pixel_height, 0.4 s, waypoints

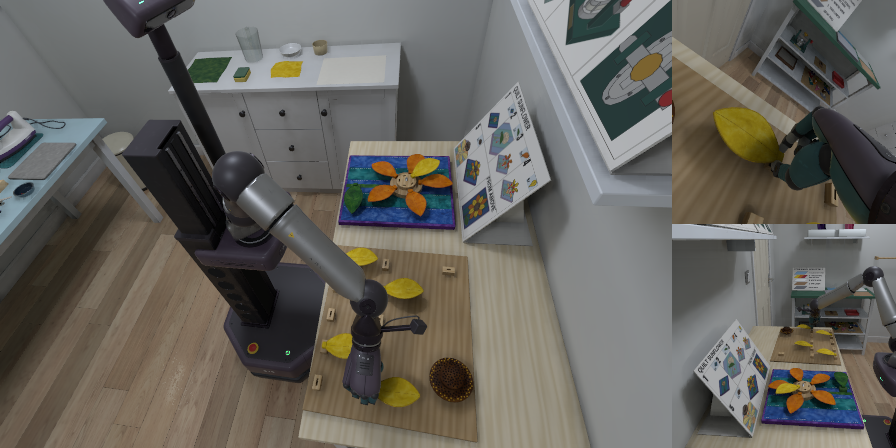R -13 844 194, -1 100 -4, -18 -4 -98, 4, tips 15 32 124, 16 58 125, 6 44 72, -10 40 63, -21 39 57. Base. Camera 883, -9 78 62, 99 11 0

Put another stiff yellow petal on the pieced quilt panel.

R370385068500500500496t501515495i502487495m500500495r500500495l500500497 B500500500
